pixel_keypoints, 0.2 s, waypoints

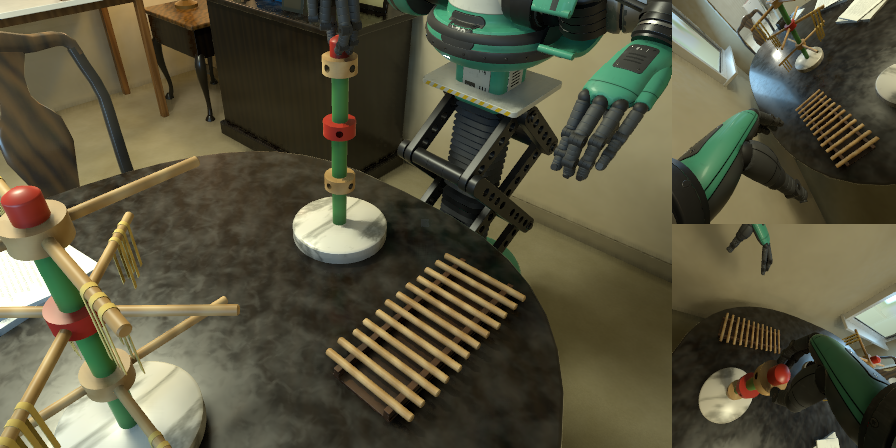R 3 -287 764, -1 79 61, 36 57 -74, 35, tips 15 22 124, 24 72 125, 7 72 125, -10 40 64, -21 39 58. L 328 -98 636, 0 79 61, 77 -39 50, 96, tips 15 12 123, 21 -106 124, 4 -106 125, -13 -107 122, -28 -104 102. Base. Camera 627, 0 -79 -61

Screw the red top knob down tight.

R502119500490223486515231513t500505500i500496500m500495500r500500502l500500501 L781250499 B500500500
